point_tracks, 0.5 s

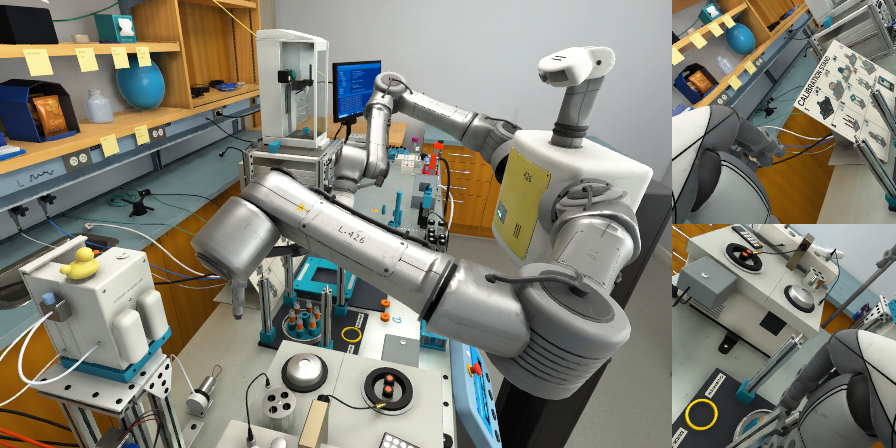R 15 64 951, -3 89 46, -29 44 -85, 5, tips 16 35 134, 19 65 135, 7 48 68, -12 47 60. L -179 101 621, -14 74 65, 44 64 -63, 104, tips 9 10 133, 25 -112 135, 6 -113 135, -11 -113 131. Base. Camera 731, 3 -89 -46
0: (342.5, 206.2, 0.895)
1: (342.0, 244.9, 0.962)
2: (339.3, 249.7, 0.940)
3: (0.016, 0.035, 0.134)
4: (0.019, 0.065, 0.135)
5: (0.007, 0.048, 0.068)
6: (-0.012, 0.047, 0.060)
10: (228.5, 230.5, 0.543)
11: (241.6, 309.4, 0.582)
12: (223.3, 256.1, 0.660)
13: (0.009, 0.010, 0.133)
14: (0.025, -0.112, 0.135)
15: (0.006, -0.113, 0.135)
16: (-0.011, -0.113, 0.131)
base: (0.000, 0.000, 0.000)

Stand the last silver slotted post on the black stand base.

0: (342.2, 211.0, 0.899)
1: (341.6, 249.7, 0.964)
2: (339.4, 253.5, 0.947)
3: (0.022, 0.057, 0.127)
4: (0.021, 0.045, 0.127)
5: (0.007, 0.048, 0.069)
6: (-0.011, 0.046, 0.060)
10: (228.7, 230.2, 0.543)
11: (241.8, 309.1, 0.582)
12: (223.5, 256.0, 0.660)
